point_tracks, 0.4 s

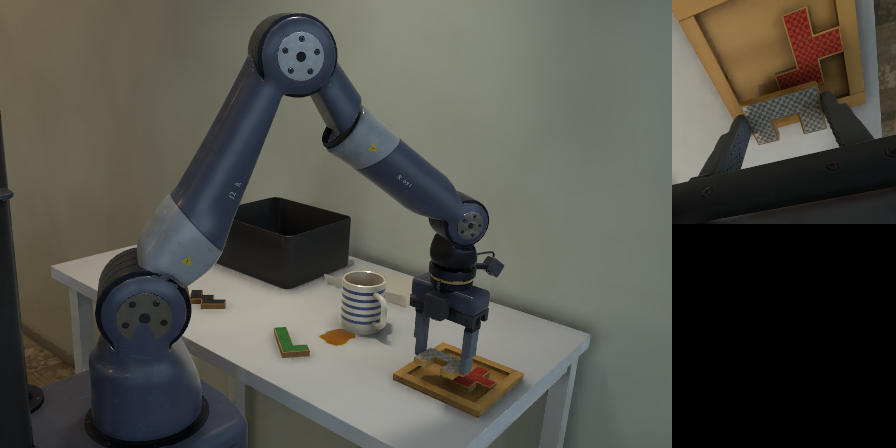R 166 205 1006, -5 96 29, 74 23 -63, 71. Base. Camera 534, 5 -96 -29
0: (449.9, 283.1, 0.971)
1: (417.8, 344.8, 1.034)
2: (467.4, 365.8, 0.977)
base: (0.000, 0.000, 0.000)

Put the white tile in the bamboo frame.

0: (486.4, 279.2, 1.002)
1: (453.9, 339.5, 1.064)
2: (502.8, 358.7, 1.010)
base: (0.000, 0.000, 0.001)
